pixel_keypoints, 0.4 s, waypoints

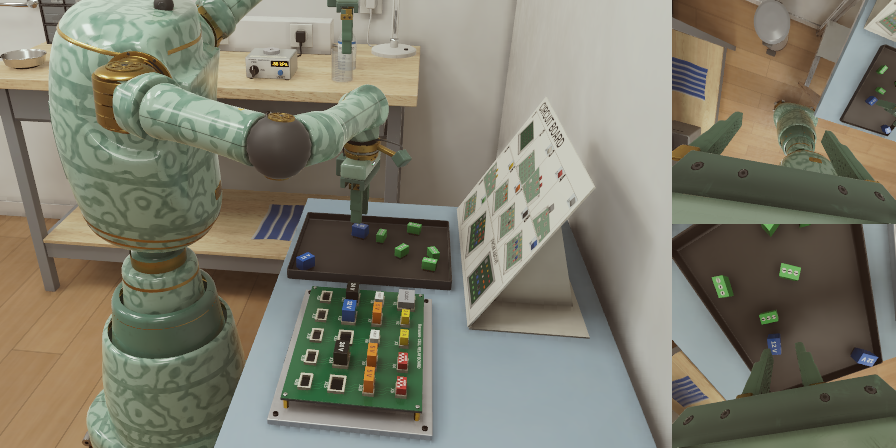R 46 -23 1265, -1 88 47, -32 44 -84, 32. L 26 -410 1457, 0 88 48, -4 48 -88, 110. Base. Camera 654, 0 -88 -48

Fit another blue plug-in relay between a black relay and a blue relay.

R524400517528476515517492518 L511147500 B500500500
